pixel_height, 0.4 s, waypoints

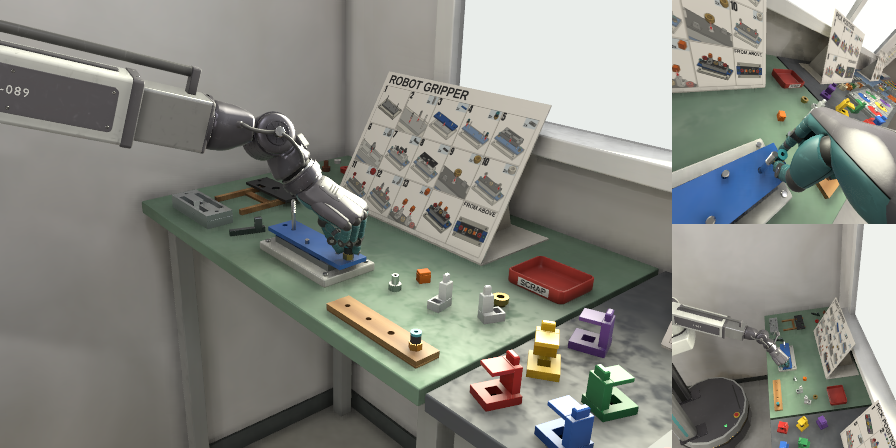R 19 471 1055, 6 98 21, 95 1 -31, 0, tips 12 36 121, 16 63 122, 7 32 71, -8 28 65, -17 31 57. Base. Camera 529, 0 38 93, 100 0 0

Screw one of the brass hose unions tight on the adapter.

R347246058500424499504t501494500i500504501m500500500r500500500l500500500
